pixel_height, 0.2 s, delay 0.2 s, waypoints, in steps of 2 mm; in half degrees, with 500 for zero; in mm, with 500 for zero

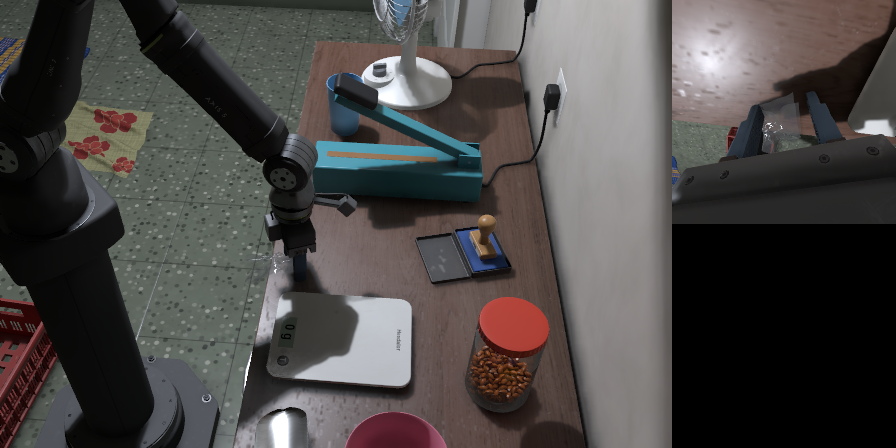R -68 927 856, -1 100 1, 31 1 -95, 53. Camera 1759, 0 70 72, 100 0 0

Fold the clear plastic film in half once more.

R299261415499500499499
